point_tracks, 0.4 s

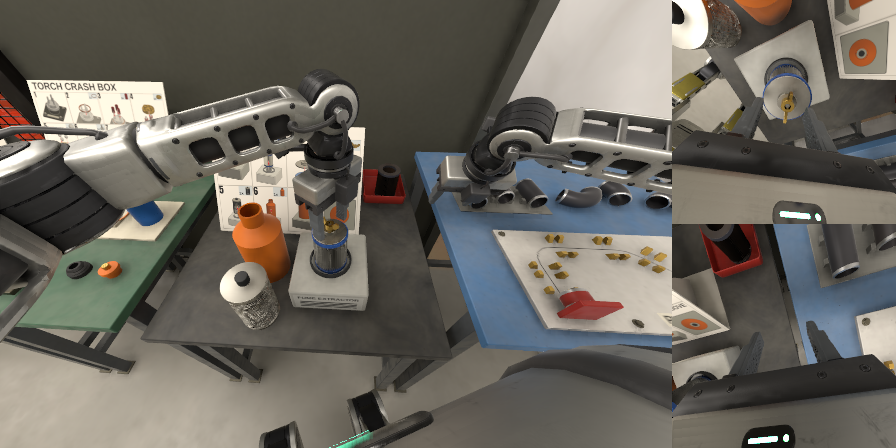R 248 -55 489, 4 32 95, 99 7 -7, 61. L -10 -2 421, 0 69 73, 63 -56 53, 56. Base. Head -17 47. Camera 517, 0 -69 -73
0: (480.1, 167.4, 0.375)
1: (429.9, 196.5, 0.492)
2: (467.9, 199.0, 0.486)
10: (328.2, 166.3, 0.334)
11: (342.0, 211.0, 0.442)
12: (316.0, 233.8, 0.401)
base: (0.000, 0.000, 0.000)
head: (-0.303, 0.814)

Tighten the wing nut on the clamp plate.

0: (480.1, 167.4, 0.375)
1: (429.8, 196.5, 0.492)
2: (467.9, 199.0, 0.486)
10: (327.0, 166.7, 0.341)
11: (340.9, 210.5, 0.449)
12: (315.3, 232.8, 0.409)
